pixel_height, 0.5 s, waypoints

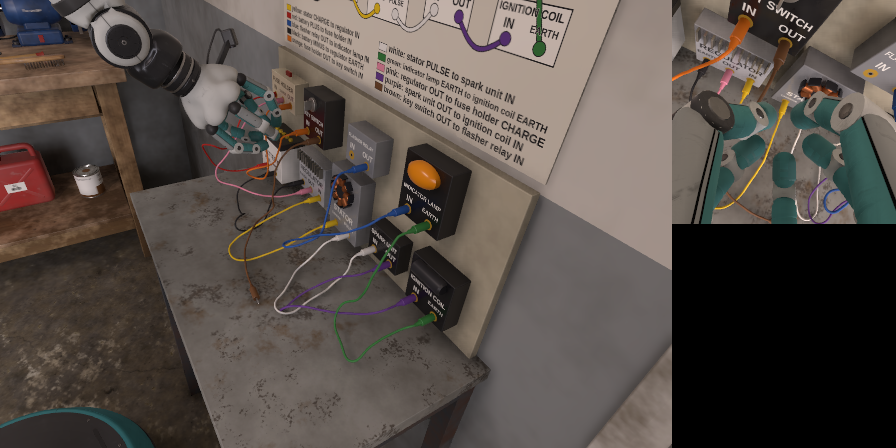R -106 305 674, 66 66 36, 19 32 -93, 28, tips 0 -22 147, 21 -7 147, 13 18 147, -13 18 147, -21 -7 146. Base. Camera 553, 3 59 80, 100 -5 0

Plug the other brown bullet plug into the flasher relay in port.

R242180195488564508499t500500500i500500500m500500500r500500500l500500500
